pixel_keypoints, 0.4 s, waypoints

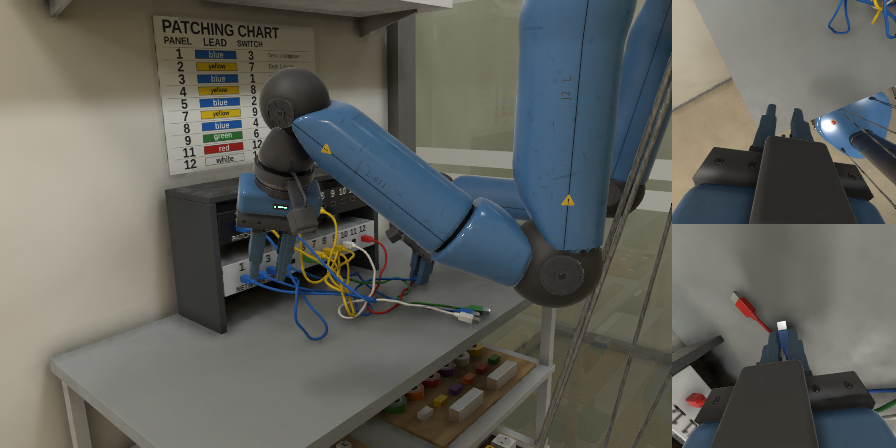R 188 117 1224, -8 83 55, 54 50 -67, 14. L -88 55 699, -20 82 53, 97 9 23, 24. Base. Camera 437, -4 -97 -24

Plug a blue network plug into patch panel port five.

R591506498580569493586575501 L445443500 B500500500
